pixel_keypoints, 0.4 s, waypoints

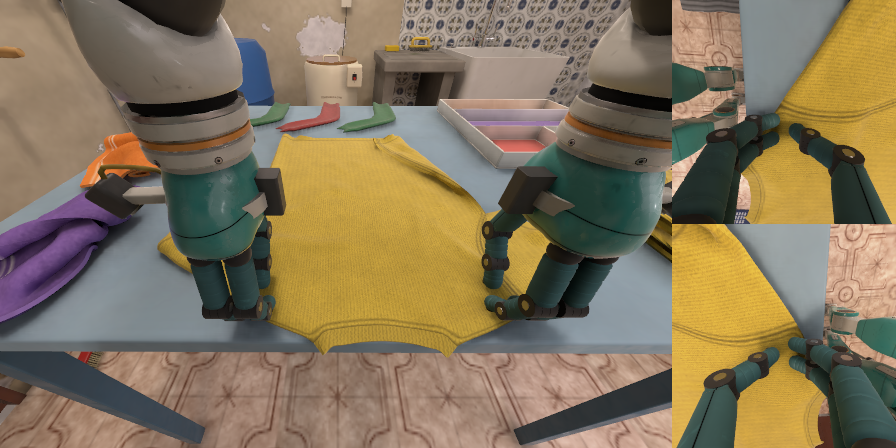R 169 65 245, 0 76 65, -1 65 -76, 9, tips 0 -14 145, 12 13 147, -12 13 147. L -80 65 244, 0 75 66, 0 -66 75, 9, tips 0 14 145, 12 -13 146, -12 -12 146. Base. Head 0 41. Camera 229, 0 -75 -66

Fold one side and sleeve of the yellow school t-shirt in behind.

R753363429654518490683579414t500488500i500511500m500511500 L374354435423515488409574413t500510500i500489500m500489500 B500500500 E500500
